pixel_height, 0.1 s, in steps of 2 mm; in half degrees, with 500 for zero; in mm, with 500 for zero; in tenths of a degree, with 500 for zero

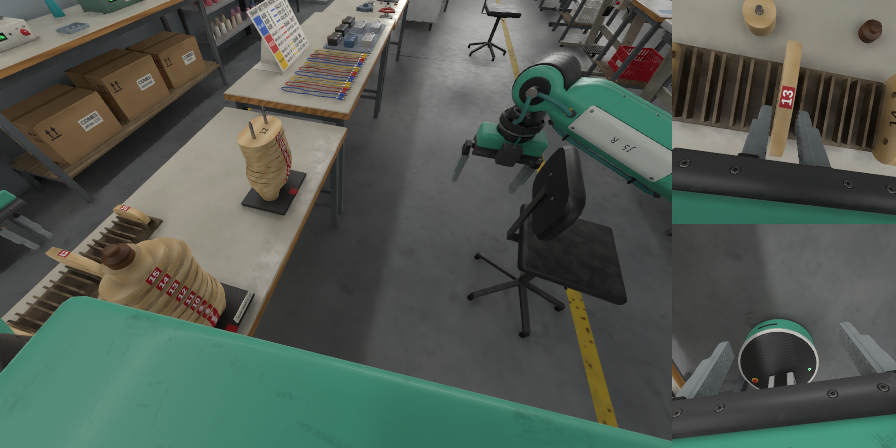R 328 401 422, 0 100 0, 95 0 -30, 110. L -754 552 367, 43 89 -12, -28 1 -96, 26. Base. Camera 1455, 0 80 60, 100 0 0

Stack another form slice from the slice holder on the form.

R483180527500500500500 L037239450499501500500 B500500500
